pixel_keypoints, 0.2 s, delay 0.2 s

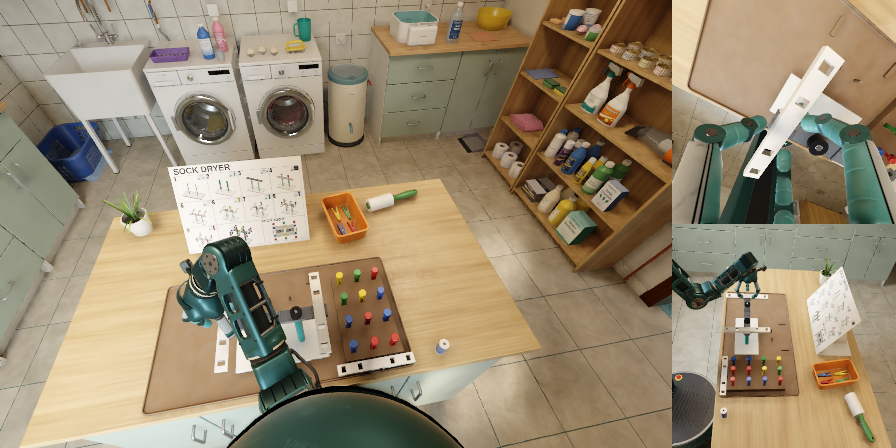R -260 219 695, 0 66 75, 98 -14 12, 47, tips 0 -32 153, 28 16 152, -28 16 152. Base. Head 5 49. Camera 1735, 0 -66 -75

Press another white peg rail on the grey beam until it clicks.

R373606507373648506406639507t500500500i501500500m499500500 B500500500
